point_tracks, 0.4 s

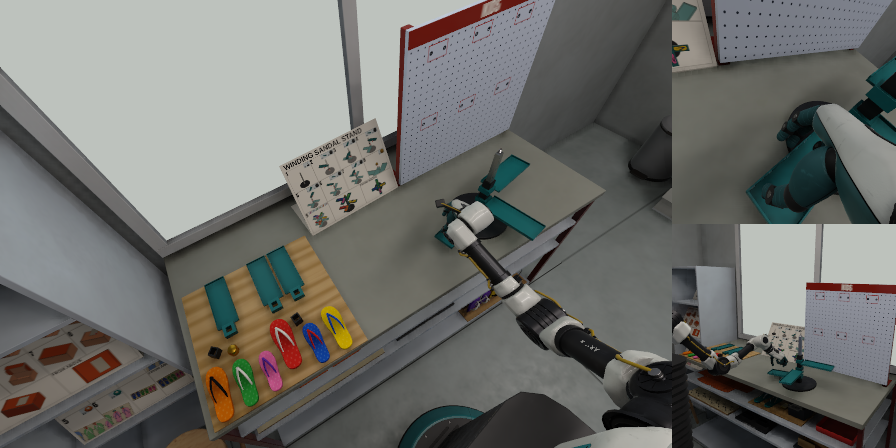R 382 -8 1127, -18 50 85, 36 -77 53, 54, tips 15 12 125, 24 81 126, 7 81 126, -10 40 66, -21 39 59. Base. Camera 1025, -12 -60 -79
0: (462.3, 201.6, 1.025)
1: (442.6, 229.0, 1.107)
2: (446.4, 212.6, 1.146)
3: (0.015, 0.012, 0.125)
4: (0.024, 0.081, 0.126)
5: (0.007, 0.081, 0.126)
6: (-0.010, 0.040, 0.066)
7: (-0.021, 0.039, 0.059)
base: (0.000, 0.000, 0.000)

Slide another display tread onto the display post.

0: (462.2, 201.6, 1.025)
1: (442.5, 229.0, 1.107)
2: (446.4, 212.6, 1.147)
4: (0.024, 0.082, 0.126)
5: (0.007, 0.082, 0.126)
base: (0.016, 0.012, 0.105)
